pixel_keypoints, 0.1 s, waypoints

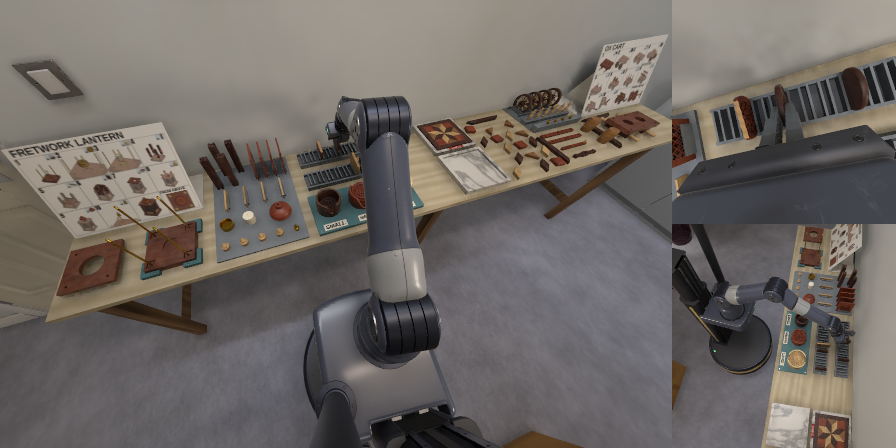R 5 -350 926, -17 3 99, 95 -27 17, 8. Base. Head -12 57. Camera 1486, 0 -54 -84

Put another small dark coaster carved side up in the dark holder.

R506343476498365480501364478 B500500500 E498499
